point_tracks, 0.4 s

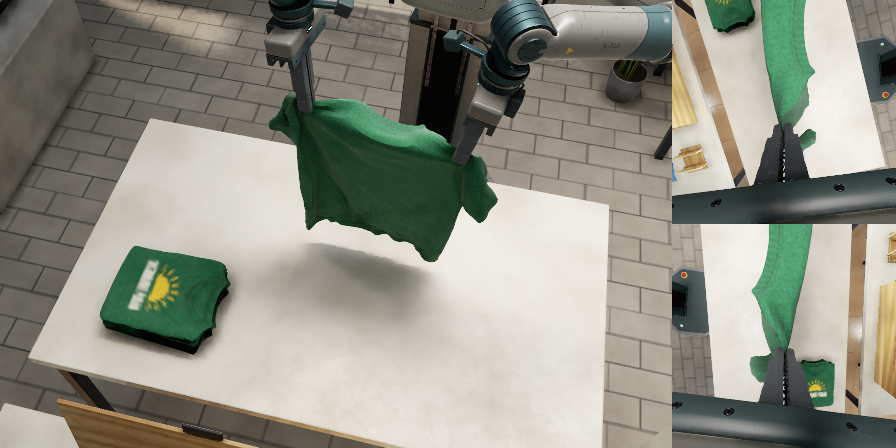R -52 -212 1219, 8 66 75, -39 71 -58, 3. L 210 -117 1163, -17 56 81, 36 -73 58, 3. Base. Camera 1405, 0 -55 -84
0: (296.9, 42.7, 1.129)
1: (308.1, 97.3, 1.225)
2: (302.7, 105.4, 1.212)
10: (486.3, 101.9, 1.066)
11: (463.1, 148.0, 1.170)
12: (459.5, 157.3, 1.156)
base: (0.000, 0.000, 0.000)

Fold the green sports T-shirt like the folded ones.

0: (275.2, 79.8, 1.084)
1: (281.5, 142.5, 1.167)
2: (275.9, 148.6, 1.152)
10: (470.7, 142.4, 1.022)
11: (445.7, 198.2, 1.110)
12: (443.0, 205.8, 1.095)
